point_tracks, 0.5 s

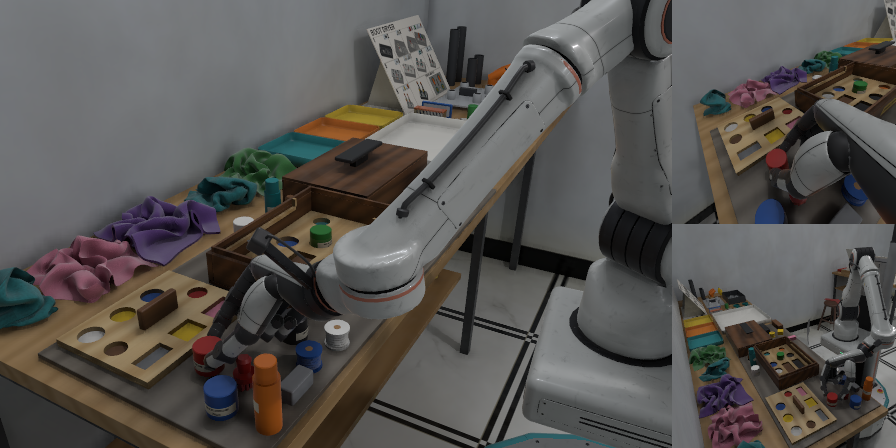R -156 158 782, -65 71 26, -13 -44 89, 15, tips 21 42 177, 22 96 178, 9 61 101, -14 57 90, -30 56 81. Camera 536, 1 -90 -44
0: (273.5, 280.6, 0.751)
1: (215.8, 351.6, 0.767)
2: (217.1, 334.9, 0.798)
3: (0.021, 0.042, 0.177)
4: (0.022, 0.096, 0.178)
5: (0.009, 0.061, 0.101)
6: (-0.014, 0.057, 0.090)
7: (-0.030, 0.056, 0.081)

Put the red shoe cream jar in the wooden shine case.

0: (272.7, 266.8, 0.743)
1: (214.7, 335.3, 0.765)
2: (215.4, 325.8, 0.783)
3: (0.022, 0.051, 0.175)
4: (0.023, 0.087, 0.176)
5: (0.009, 0.061, 0.092)
6: (-0.014, 0.059, 0.082)
7: (-0.030, 0.058, 0.075)
